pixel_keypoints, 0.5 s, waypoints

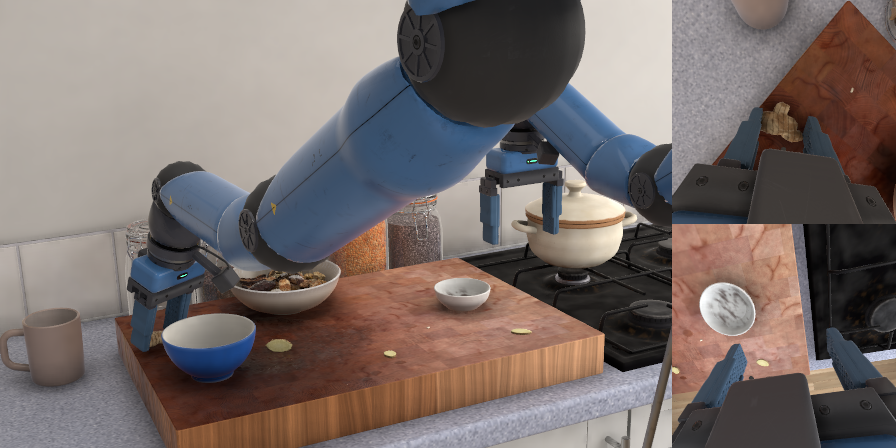R 274 8 1365, 4 96 27, 92 -14 37, 94. L -247 149 1275, -24 86 45, 60 -24 76, 49. Camera 558, -4 -96 -27

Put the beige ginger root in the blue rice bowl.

R684388500 L354488456355596455323615460
